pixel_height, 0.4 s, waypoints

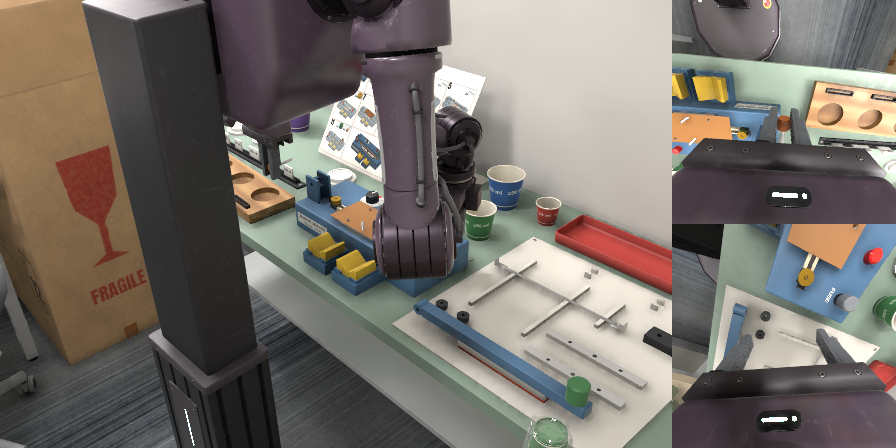R 164 662 1004, 1 100 0, 39 0 92, 91. L -168 633 1255, 0 100 -1, -64 0 77, 17. Base. Camera 779, -3 52 85, 100 6 0

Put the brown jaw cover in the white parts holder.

R403220109500555500504 L270170146500500500483
